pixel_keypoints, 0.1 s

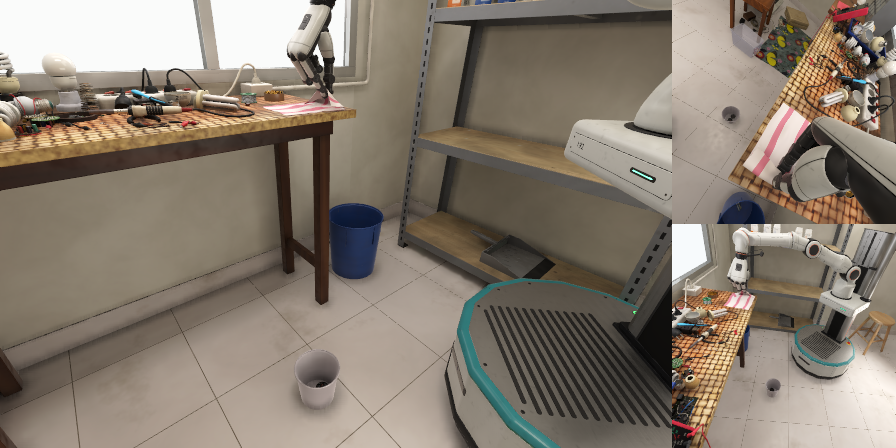R -28 -373 903, 31 68 67, -77 59 -25, 0, tips 22 58 177, 26 76 180, 9 64 89, -14 61 80, -31 59 72. Camera 899, 2 -88 -48

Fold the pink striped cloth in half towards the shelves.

R474230500492295500486300500t501518494i502480493m500500500r500500500l501500500
